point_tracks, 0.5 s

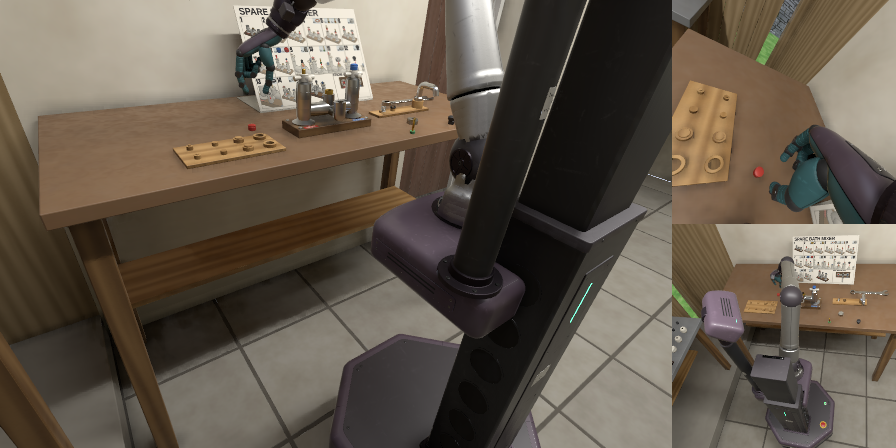R -197 -332 898, -5 85 53, -100 -2 -6, 19, tips 15 23 124, 15 70 126, 7 44 74, -10 40 66, -21 39 59. Base. Camera 1151, 5 -84 -53
0: (250.9, 31.8, 0.834)
1: (262.6, 87.3, 0.899)
2: (246.3, 86.6, 0.896)
3: (0.015, 0.023, 0.124)
4: (0.015, 0.070, 0.126)
5: (0.007, 0.044, 0.074)
6: (-0.010, 0.040, 0.066)
7: (-0.021, 0.039, 0.059)
base: (0.000, 0.000, 0.000)

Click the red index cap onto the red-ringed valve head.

0: (244.2, 53.1, 0.851)
1: (256.2, 106.1, 0.916)
2: (240.2, 105.5, 0.913)
